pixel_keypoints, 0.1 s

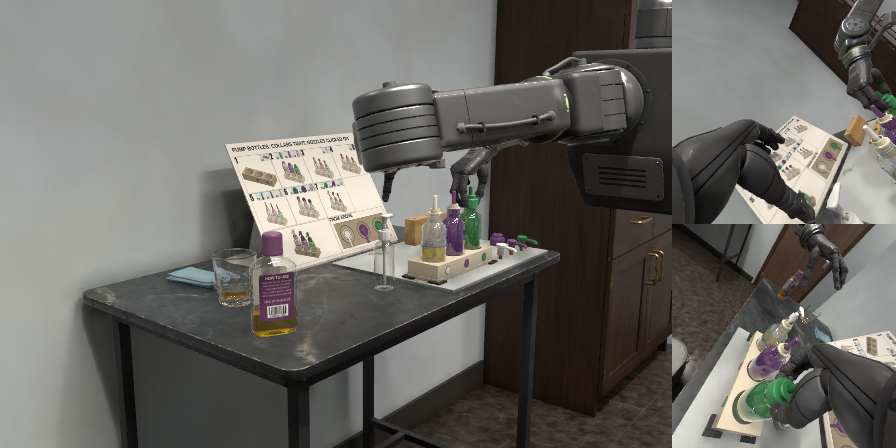R 287 -48 1480, 3 98 22, -86 13 -49, 24, tips 9 21 104, 20 56 105, 6 59 105, -9 36 47, -19 35 43. L 86 -87 1292, -7 62 78, 9 78 -62, 80, tips 13 7 104, 18 -86 105, 3 -85 106, -11 -86 103, -24 -86 87. Base. Camera 397, -1 -98 -20

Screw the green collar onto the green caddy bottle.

R634382501640466492626466507t509518495i498492498m499491497r500500500l500500500 L553359500549457502541402499t501500500i500500500m500500500r500500500l500500500 B500500500
